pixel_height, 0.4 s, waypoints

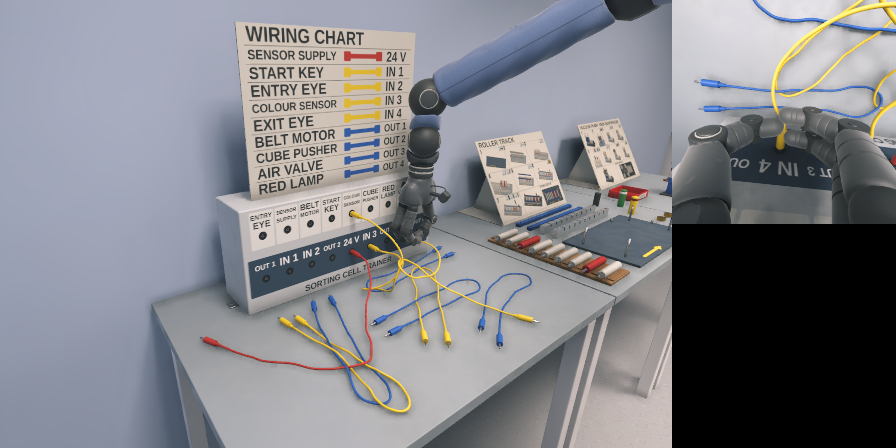R 200 417 964, -3 100 4, -76 0 -65, 0, tips 0 -12 159, 15 3 159, -15 11 161. Base. Camera 493, 0 36 93, 100 1 0

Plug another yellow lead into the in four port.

R410238077500500500500t500518488i500487492m500483491 B500500500
